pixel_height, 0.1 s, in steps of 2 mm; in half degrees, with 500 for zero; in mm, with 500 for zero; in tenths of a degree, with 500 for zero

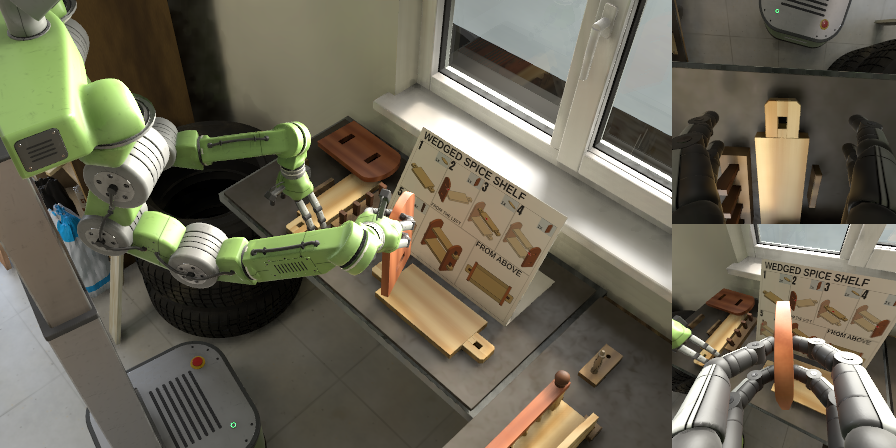R 88 1085 981, 35 57 74, 91 -1 -42, 11, tips 18 -14 145, 18 14 145, -18 14 145, -18 -14 145. L -137 1329 1242, 0 100 0, -69 0 72, 126, tips 18 78 145, 18 -78 144, -18 -78 145, -18 78 145. Base. Camera 2201, -2 74 67, 100 3 0

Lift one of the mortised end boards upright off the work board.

R393222559500500500489t500523488i500466480m500466480r500535479 L297220423500500499497t500493502i500513502m500513502r500488502 B500500500
